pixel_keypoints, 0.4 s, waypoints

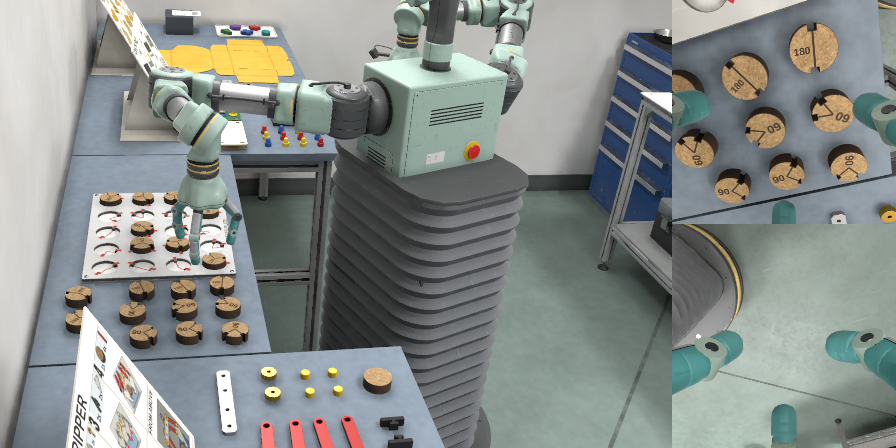R 183 -360 2298, -8 88 47, 67 -30 68, 59, tips 0 -38 147, 33 19 147, -33 19 146. L -260 36 1578, -8 88 47, 90 -14 41, 99, tips 0 55 146, 51 -29 146, -51 -29 146. Base. Camera 932, 8 -88 -47

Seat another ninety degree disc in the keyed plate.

R568248500553315499573306502t500500500i499499500m501500500 L388508476413583476362597478t500493500i492505500m508505500 B500500499
